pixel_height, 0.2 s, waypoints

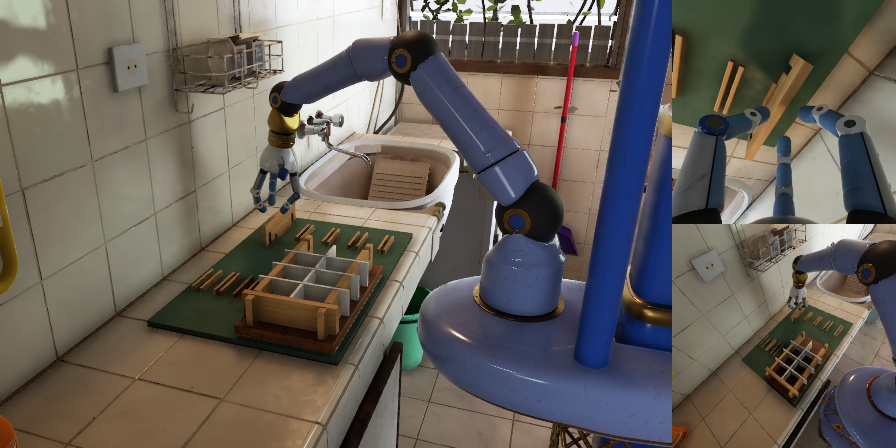R -145 506 1328, -16 99 6, -93 -17 33, 37, tips 0 -26 146, 23 13 146, -23 14 147. Base. Camera 592, 0 38 92, 100 0 0

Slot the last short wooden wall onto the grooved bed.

R272208077500500500494t500505500i496498500m504497500 B500500500
